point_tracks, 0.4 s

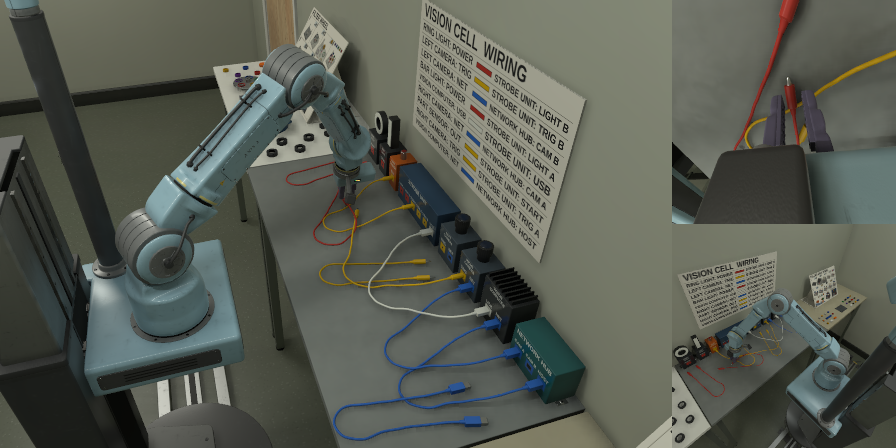R 20 -81 1476, -7 62 78, 94 -21 26, 18. Base. Camera 863, -1 -80 -61
0: (346.2, 161.4, 1.383)
1: (335.6, 194.3, 1.471)
2: (349.0, 191.6, 1.481)
base: (0.000, 0.000, 0.000)

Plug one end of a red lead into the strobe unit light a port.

0: (344.6, 165.2, 1.396)
1: (334.6, 197.7, 1.485)
2: (347.9, 195.1, 1.494)
